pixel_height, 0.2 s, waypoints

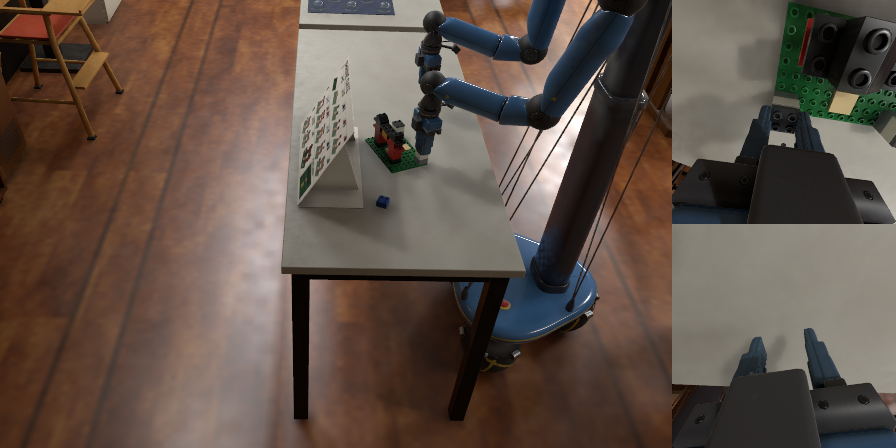R 351 1105 1941, 0 100 0, -26 0 96, 46. L 313 1142 1615, 0 100 0, -40 0 92, 31. Base. Camera 1203, 2 67 74, 100 -4 0

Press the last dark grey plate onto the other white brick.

R425083097 L422148055500500500469
